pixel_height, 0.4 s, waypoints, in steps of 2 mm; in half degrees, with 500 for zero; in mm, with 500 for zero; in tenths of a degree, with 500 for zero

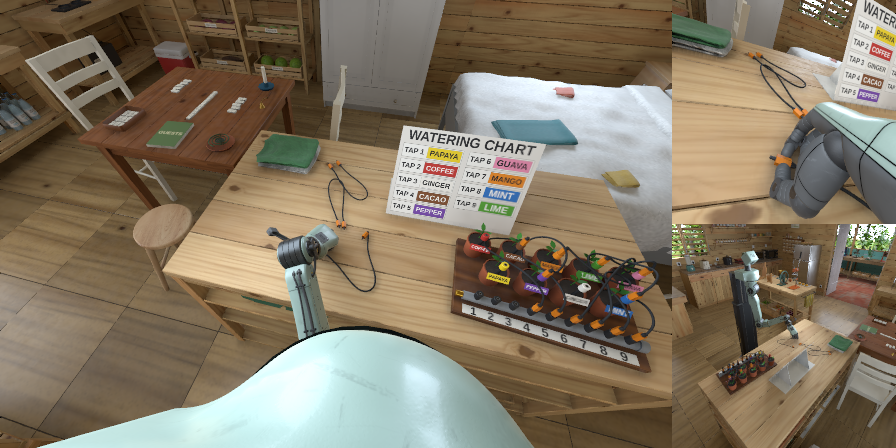R -70 757 483, -19 96 20, 67 -2 74, 2, tips 23 40 128, 25 69 131, 8 53 80, -13 50 71. Base. Camera 1575, 0 79 61, 100 0 0

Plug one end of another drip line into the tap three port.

R314246412500500500498t500503499i500497499m500500503r500499502 B500500500
